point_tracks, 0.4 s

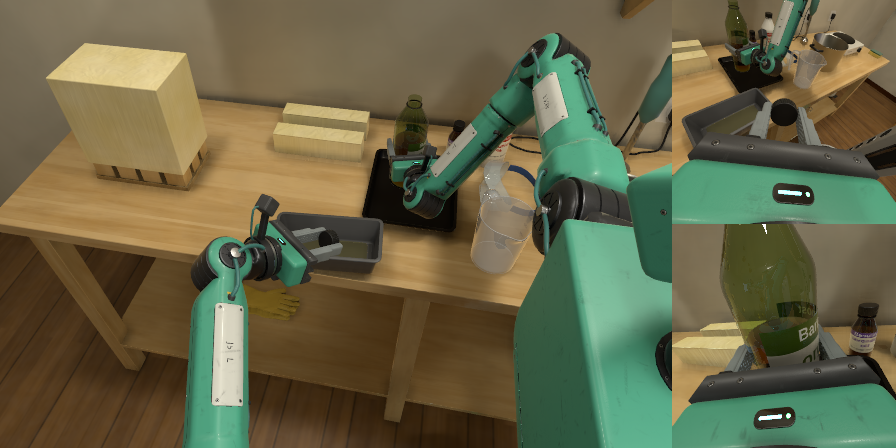R 183 -208 1234, -8 -74 67, 100 -6 5, 80. L -16 31 835, 72 -15 68, 62 58 -53, 36. Camera 893, -1 -67 -74
0: (415.2, 173.3, 1.154)
1: (386.9, 143.1, 1.231)
2: (425.6, 141.0, 1.236)
10: (269.8, 254.2, 0.753)
11: (335.7, 250.5, 0.820)
12: (315.9, 231.3, 0.850)

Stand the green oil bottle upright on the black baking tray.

0: (415.3, 173.4, 1.154)
1: (381.2, 143.6, 1.231)
2: (431.2, 140.7, 1.237)
10: (269.9, 253.9, 0.754)
11: (333.9, 248.5, 0.823)
12: (317.5, 232.7, 0.848)
